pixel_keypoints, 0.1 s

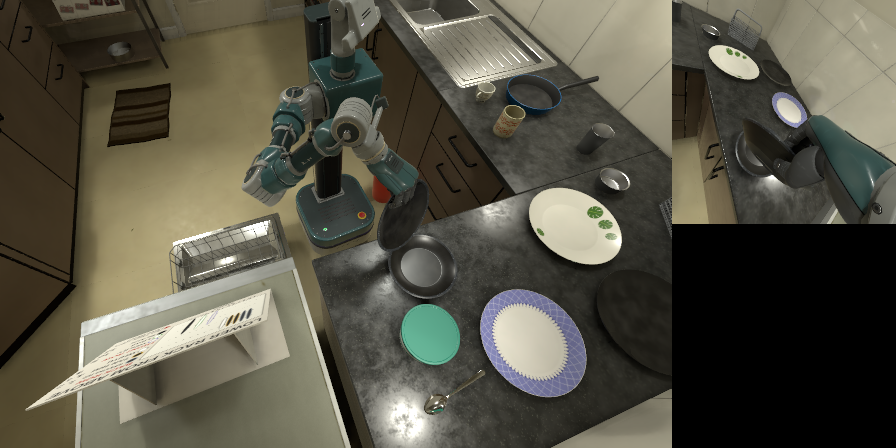R 146 -71 735, 8 49 87, 88 38 -30, 0, tips 17 39 123, 21 52 125, 4 47 125, -12 47 121, -28 49 109. Base. Camera 1729, 1 -48 -88

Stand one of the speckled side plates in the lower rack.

R539392531533438529541441531t499532482i497474485m502489493r501497498l500500500 B500500500
